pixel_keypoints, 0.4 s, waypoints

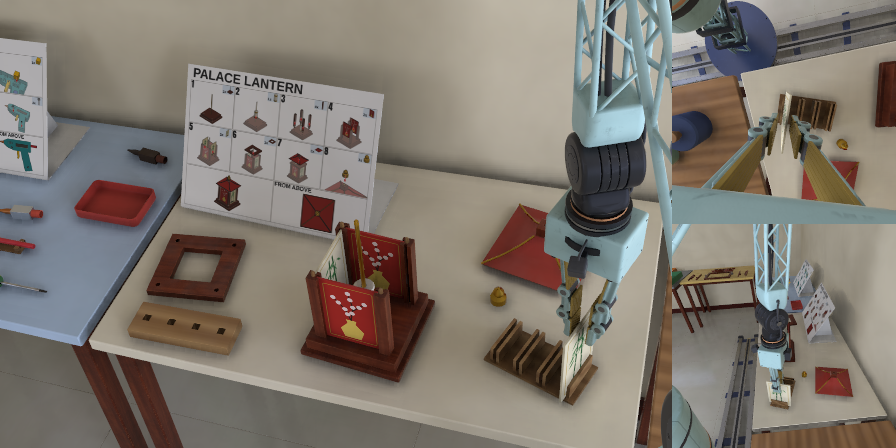R 388 157 1463, 10 72 69, -79 -37 50, 24. Base. Camera 1318, -10 -71 -70

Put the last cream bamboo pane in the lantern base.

R751570500750652504739644496 B500500500
